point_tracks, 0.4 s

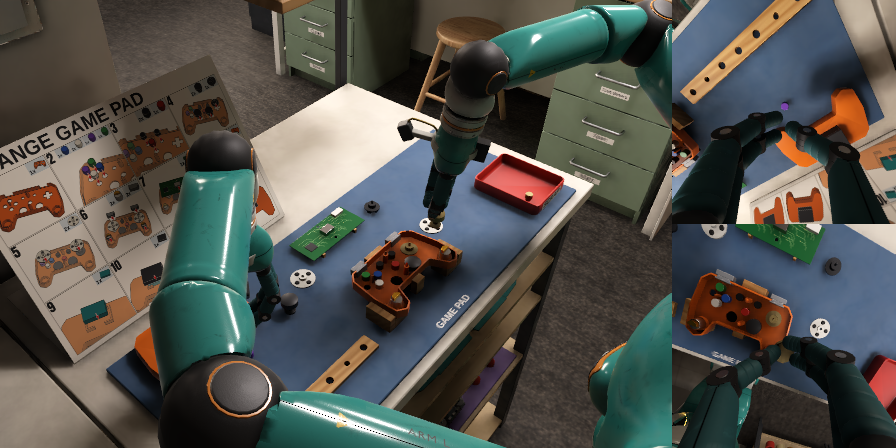R 152 -30 946, -12 70 70, 24 -67 71, 5, tips 0 -12 145, 12 7 145, -12 13 147. L -119 115 804, 0 75 66, -98 12 -13, 2, tips 0 10 145, 12 -9 147, -12 -9 147. Base. Camera 720, 0 -75 -66
0: (454.7, 140.8, 0.861)
1: (433.4, 208.6, 0.937)
2: (435.5, 198.0, 0.955)
3: (0.000, -0.012, 0.145)
4: (0.012, 0.007, 0.145)
5: (-0.012, 0.013, 0.147)
10: (232.7, 243.7, 0.725)
11: (234.2, 312.7, 0.802)
12: (251.6, 310.3, 0.805)
13: (0.000, 0.010, 0.145)
14: (0.012, -0.009, 0.147)
15: (-0.012, -0.009, 0.147)
base: (0.000, 0.000, 0.000)

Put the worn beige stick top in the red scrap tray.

0: (490.0, 114.2, 0.911)
1: (467.2, 176.8, 0.994)
2: (473.6, 170.7, 1.005)
3: (0.000, -0.009, 0.144)
5: (-0.012, 0.010, 0.145)
10: (232.8, 243.6, 0.725)
11: (234.1, 312.7, 0.802)
12: (251.8, 310.3, 0.805)
15: (-0.012, -0.010, 0.146)
